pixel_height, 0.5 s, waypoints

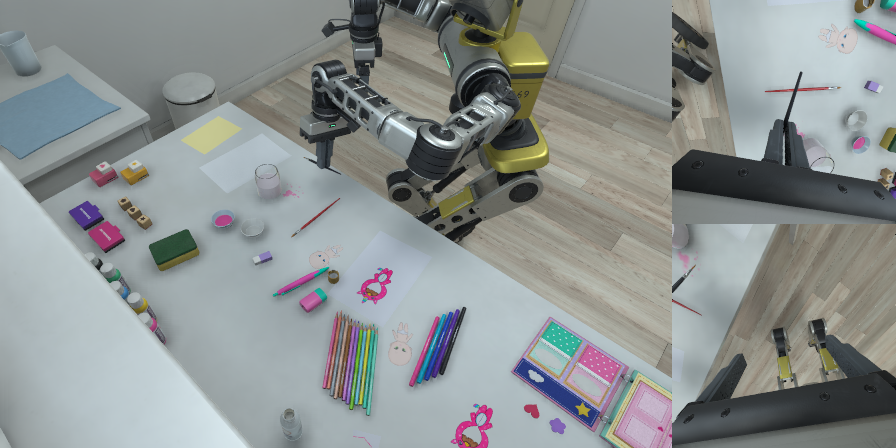R 59 642 1034, 0 100 0, -3 0 100, 110. L -37 722 822, -8 98 -18, -83 -17 -54, 5. Camera 837, -1 76 65, 100 1 0

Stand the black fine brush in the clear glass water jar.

R361082194 L290149172452549484499
